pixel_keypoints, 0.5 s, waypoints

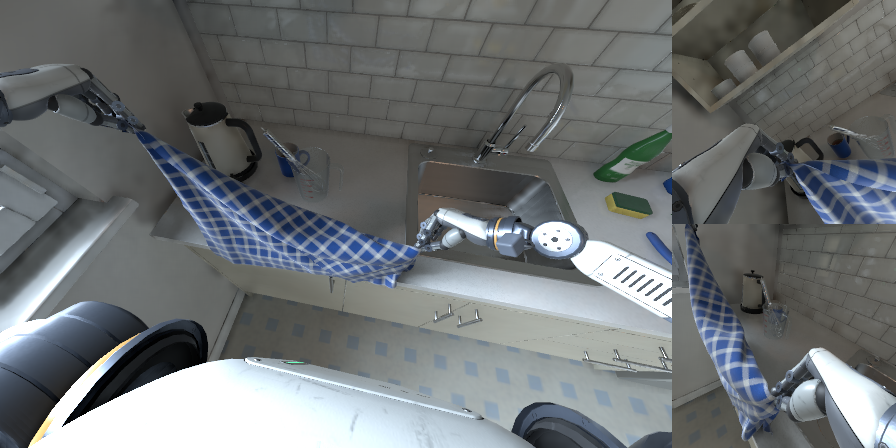R 192 44 505, -48 55 68, -38 -83 41, 0, tips 13 38 125, 24 44 123, 4 48 125, -13 47 122, -28 49 109. L -357 -169 387, 16 19 97, -19 97 -16, 0, tips 15 -47 124, 28 -50 126, 3 -49 126, -13 -47 122, -28 -49 109. Head 11 58. Camera 1517, 0 -53 -85

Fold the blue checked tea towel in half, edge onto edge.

R608468647574509649570500643t504524490i495491496m500493497r500500500 L234271615316359582320345581t503476489i491515493m502509495r500499500 E500499
